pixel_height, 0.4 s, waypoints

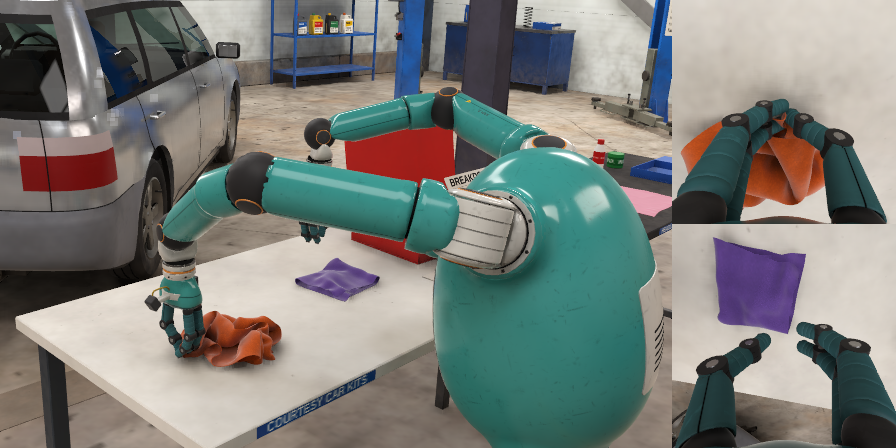R -21 581 1736, 0 100 0, -42 0 -91, 28, tips 0 -23 145, 12 22 147, -12 22 147. L -264 689 1350, 1 100 1, -82 1 57, 0, tips 0 8 145, 12 -3 147, -12 -3 147. Base. Camera 717, 1 30 95, 100 -4 0

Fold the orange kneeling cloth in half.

R316232137500500500506t500497500i500503500m500503500 L202296120506500507500t500471482i500524487m500525485 B500500500
